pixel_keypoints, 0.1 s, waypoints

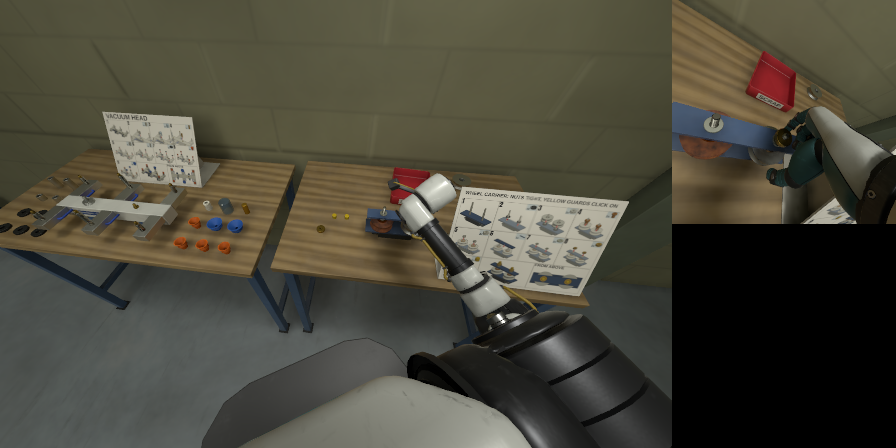R 265 -25 751, 0 64 77, 44 -69 57, 42, tips 15 9 124, 15 88 125, 7 43 74, -10 40 66, -21 39 60. Base. Head -22 50. Camera 692, 0 -64 -77

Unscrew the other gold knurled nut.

R590446500577495504581479496t500499500i500492501m500500500r500500499l500500500 B500500500 E501500
